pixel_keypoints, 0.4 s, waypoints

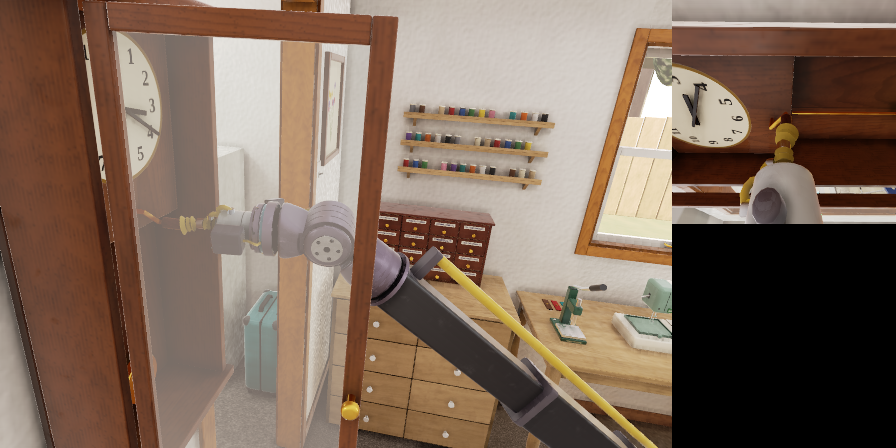R -201 -3 529, -100 -8 3, -5 83 56, 40. Camera 1818, 6 -94 -34

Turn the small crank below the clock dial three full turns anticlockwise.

R435480494
